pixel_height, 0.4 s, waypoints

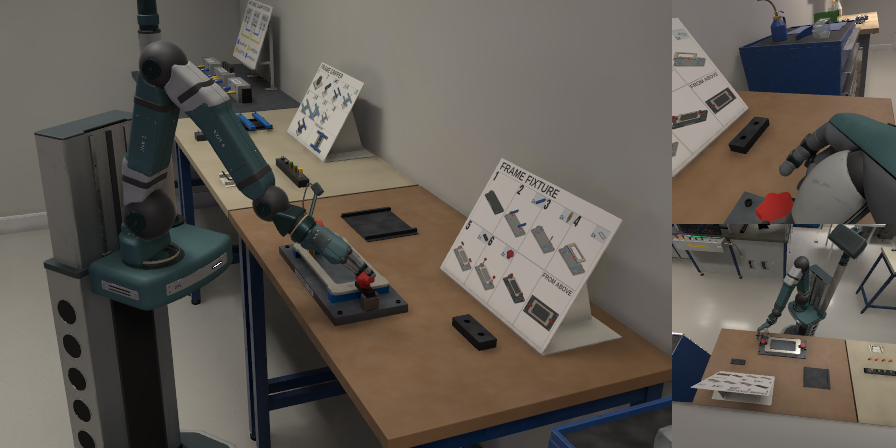R 54 700 1483, 66 67 34, 42 5 -91, 33, tips 15 14 124, 15 80 125, 6 43 74. Base. Camera 807, 0 38 93, 100 0 0

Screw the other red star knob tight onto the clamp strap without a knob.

R362232183464481496499t501501500i500500500m500500500 B500500500
